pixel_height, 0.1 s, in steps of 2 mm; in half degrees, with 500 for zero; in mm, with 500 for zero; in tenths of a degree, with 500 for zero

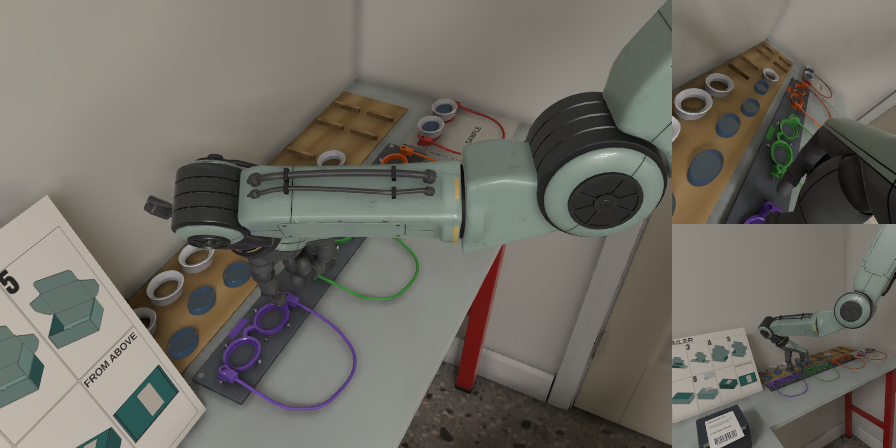R -63 633 600, 1 100 0, 56 0 83, 9, tips 19 37 149, 21 76 150, 8 52 88, -13 49 79. Base. Camera 1428, 0 66 75, 100 0 0

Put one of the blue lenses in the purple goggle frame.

R283276403500488500502t500498500i500502500m500500502r500500499 B500500500
